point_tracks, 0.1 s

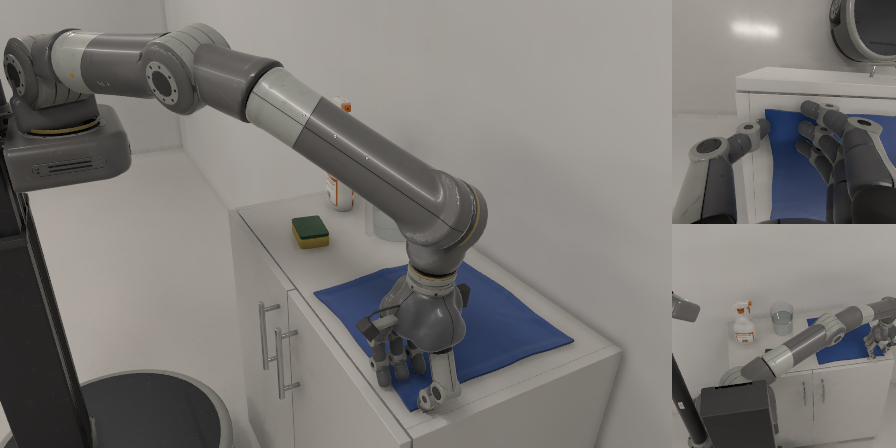R 111 225 770, -4 86 51, -45 -47 76, 37, tips 0 -31 175, 30 30 178, 0 30 178, -30 30 178. Camera 573, 0 -89 -45
0: (423.6, 316.1, 0.709)
1: (425.0, 395.6, 0.749)
2: (402.2, 367.6, 0.792)
3: (0.000, -0.031, 0.175)
4: (0.030, 0.030, 0.178)
5: (0.000, 0.030, 0.178)
6: (-0.030, 0.030, 0.178)

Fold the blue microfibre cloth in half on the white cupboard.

0: (421.7, 317.9, 0.714)
1: (419.4, 392.3, 0.761)
2: (403.5, 372.3, 0.792)
3: (0.000, -0.018, 0.171)
4: (0.030, 0.022, 0.176)
5: (0.000, 0.022, 0.176)
6: (-0.030, 0.022, 0.176)
